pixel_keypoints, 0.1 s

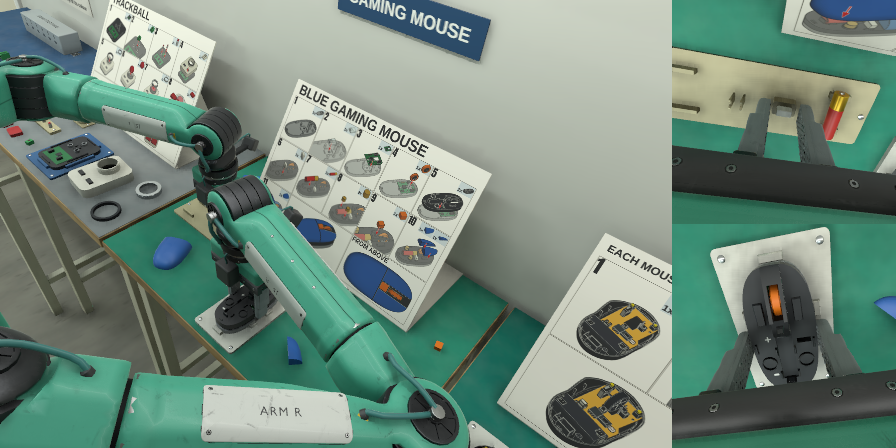R -151 128 809, -8 74 67, 75 48 -45, 58. L -221 -1 947, -7 74 67, 75 49 -45, 26. Camera 1478, 7 -74 -67

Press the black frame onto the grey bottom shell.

R408537501398594499426628504 L384426500396506500382490500
